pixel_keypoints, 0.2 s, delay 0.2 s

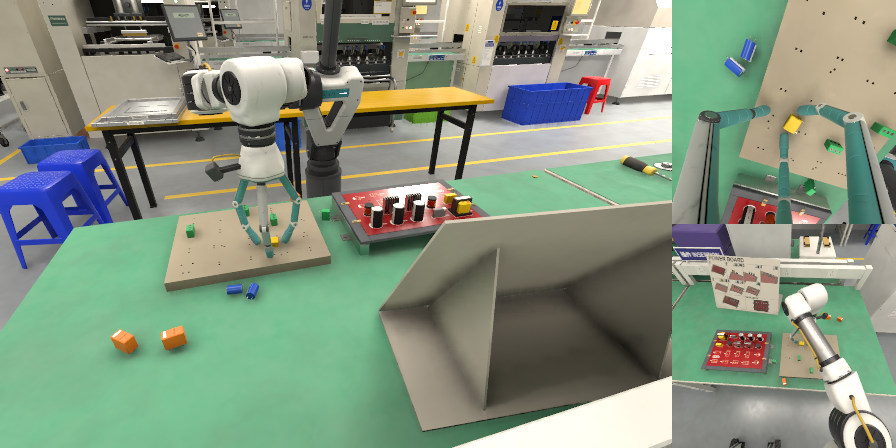R -128 38 666, 0 85 52, -12 -52 85, 48, tips 0 -30 199, 26 16 199, -26 15 199. Base. Camera 398, 0 -85 -53

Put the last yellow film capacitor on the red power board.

R427445500433542505435515496t500504501i497497501m504498501 B500500500
